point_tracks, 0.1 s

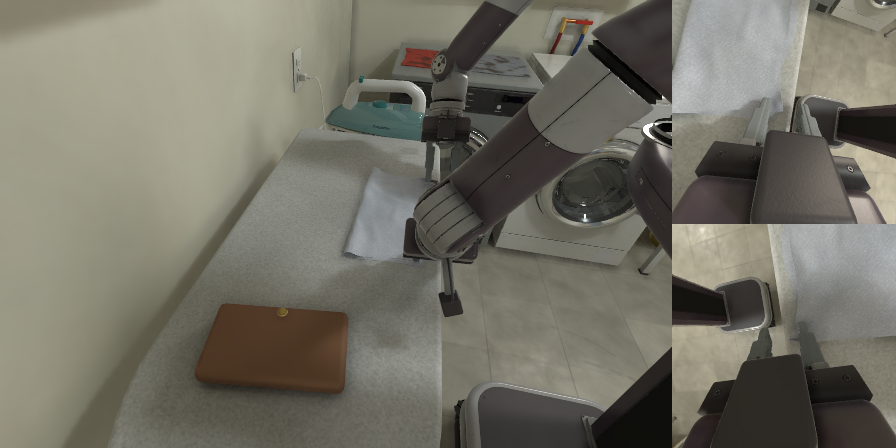R 225 -101 796, -5 99 14, -98 -8 19, 40. L 159 49 609, 16 25 95, 98 9 -19, 40. Camera 1314, 3 -78 -62
0: (445.1, 118.4, 0.779)
1: (454.2, 176.7, 0.791)
2: (425.5, 175.2, 0.802)
10: (440.1, 236.7, 0.494)
11: (450.9, 254.5, 0.603)
12: (413.4, 250.7, 0.614)

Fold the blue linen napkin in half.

0: (447.0, 111.6, 0.770)
1: (456.2, 170.8, 0.781)
2: (427.1, 169.3, 0.792)
10: (443.2, 229.0, 0.486)
11: (453.8, 248.6, 0.595)
12: (415.8, 244.9, 0.606)
